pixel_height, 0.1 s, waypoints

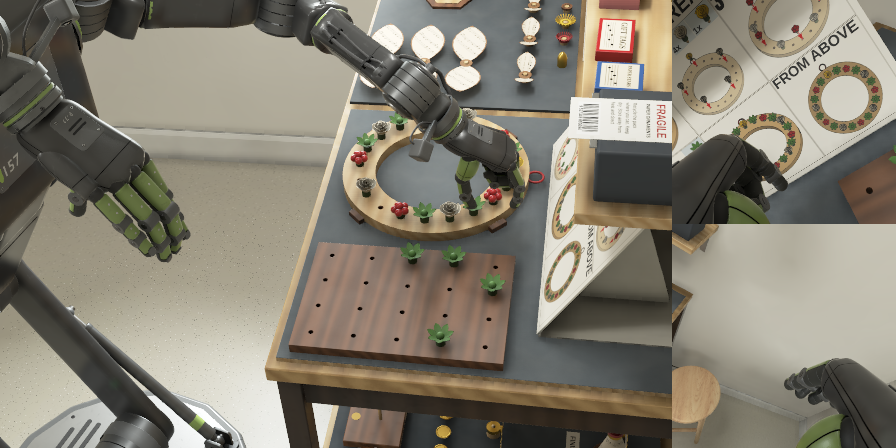R -273 718 803, 0 100 0, 90 0 -43, 96, tips 15 -12 123, 21 106 124, 4 106 125, -13 107 122, -28 104 102. L 128 1121 1238, 4 100 -1, -99 5 13, 30, tips 15 -15 124, 15 -78 126, 7 -43 74, -10 -40 66, -22 -40 59. Base. Camera 1217, -6 68 73, 100 9 0

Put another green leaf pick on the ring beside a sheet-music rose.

R126219499500500500500 L492233096500487500501t500500500i500500500m500500499r500499500l500500500 B500500500
